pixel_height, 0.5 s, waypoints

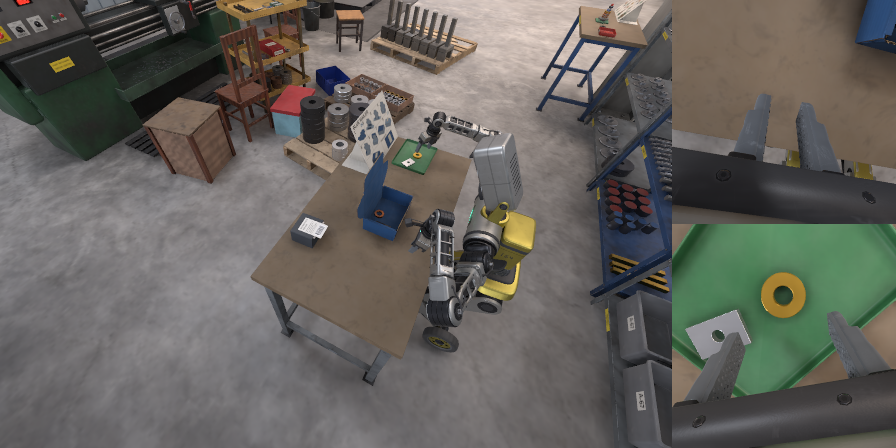R 515 1000 1319, -10 98 17, 89 1 46, 74. L 317 917 595, -21 97 11, 46 0 89, 24. Base. Camera 1081, 1 79 61, 100 -2 0

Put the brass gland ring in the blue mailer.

R417153024501500500500 L412246164 B500500500
